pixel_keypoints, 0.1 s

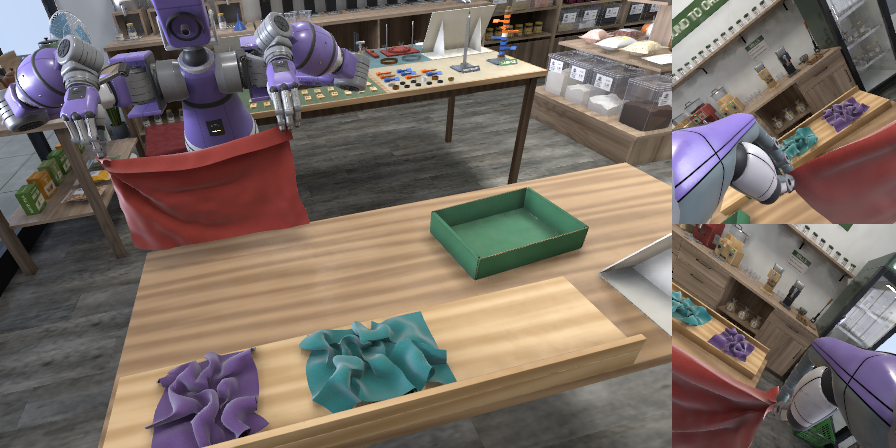R -495 -151 860, 12 93 35, 19 32 -93, 0, tips 15 41 123, 16 55 124, 7 45 63, -10 44 55. L -115 -223 915, 12 93 35, -20 -32 93, 0, tips 16 -44 122, 21 -57 126, 4 -56 125, -12 -52 122. Base. Camera 658, -7 -82 -57

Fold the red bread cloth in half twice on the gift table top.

R249299527270384531268387532t502512496i503486494m500500500r500499500 L437264527446345530446347531t501489496i499509497m500504498r500500500 B500500500
